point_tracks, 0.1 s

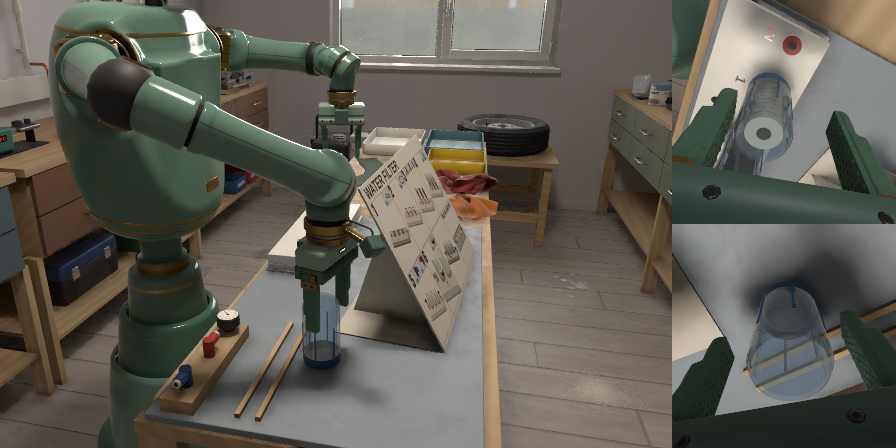R -12 133 869, 0 93 36, -48 32 -82, 80. L 13 -178 1408, 0 93 36, 100 0 -1, 67. Base. Camera 539, 0 -93 -36
0: (326.8, 237.5, 0.826)
1: (342.4, 295.7, 0.910)
2: (310.3, 324.4, 0.829)
10: (340.6, 103.0, 1.365)
11: (357.9, 151.7, 1.407)
12: (322.8, 151.6, 1.408)
base: (0.000, 0.000, 0.000)

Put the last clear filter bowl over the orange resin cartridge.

0: (322.3, 241.9, 0.833)
1: (338.2, 299.3, 0.917)
2: (306.0, 328.1, 0.836)
10: (340.6, 103.0, 1.365)
11: (357.9, 151.7, 1.407)
12: (322.9, 151.6, 1.408)
